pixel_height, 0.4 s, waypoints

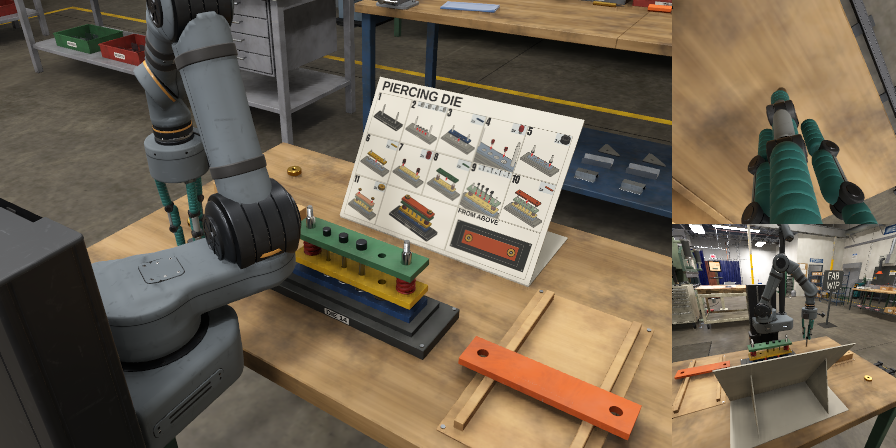R -279 607 939, 0 100 0, -44 0 -90, 30. Base. Camera 686, -2 53 85, 100 3 0

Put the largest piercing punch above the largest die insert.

R192238077500500500481
